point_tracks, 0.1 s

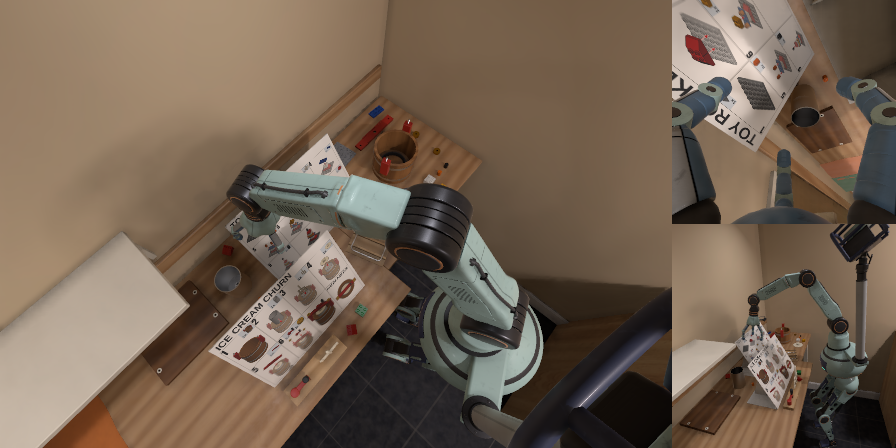R -192 22 854, -11 36 93, -30 88 -37, 113, tips 0 -65 146, 56 32 147, -56 32 147. Base. Camera 1861, -4 -37 -93
0: (258.3, 214.2, 0.743)
1: (272.6, 209.9, 0.879)
2: (253.6, 254.0, 0.829)
3: (0.000, -0.065, 0.146)
4: (0.056, 0.032, 0.147)
5: (-0.056, 0.032, 0.147)
base: (0.000, 0.000, 0.000)

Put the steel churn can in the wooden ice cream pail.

0: (243.2, 232.8, 0.751)
1: (258.3, 226.3, 0.888)
2: (239.1, 271.1, 0.835)
3: (0.000, -0.064, 0.147)
